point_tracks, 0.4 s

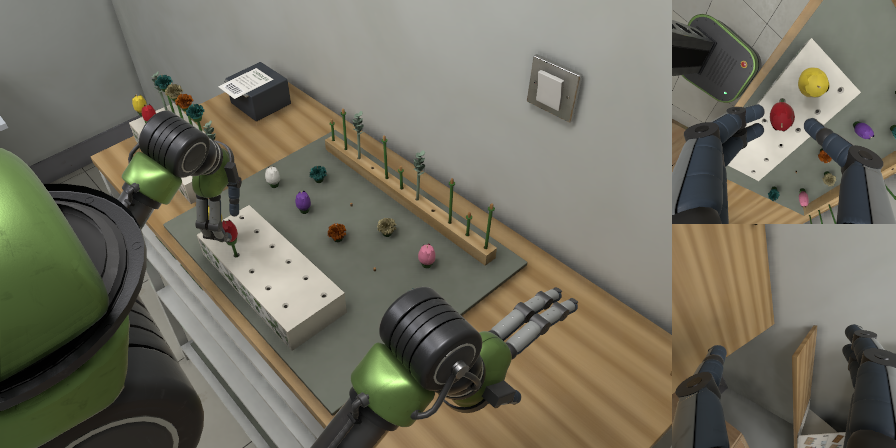R 242 155 775, 77 -7 64, 27 -87 -41, 126, tips 0 -75 146, 12 74 147, -12 74 147. L -190 -5 1103, 8 70 71, 28 -70 66, 43, tips 0 31 145, 12 -30 146, -12 -30 146. Base. Camera 909, -8 -71 -70
0: (471.2, 371.3, 0.698)
1: (510.6, 395.7, 0.805)
2: (557.7, 301.0, 0.745)
3: (0.000, -0.075, 0.146)
4: (0.012, 0.074, 0.147)
5: (-0.012, 0.074, 0.147)
10: (210.6, 167.3, 1.018)
11: (233.0, 207.8, 1.124)
12: (218.5, 233.1, 1.082)
13: (0.000, 0.031, 0.145)
14: (0.012, -0.030, 0.146)
15: (-0.012, -0.030, 0.146)
base: (0.000, 0.000, 0.000)

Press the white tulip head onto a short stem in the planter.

10: (218.5, 125.8, 1.040)
11: (239.6, 169.4, 1.146)
12: (225.7, 192.7, 1.104)
14: (0.012, -0.029, 0.146)
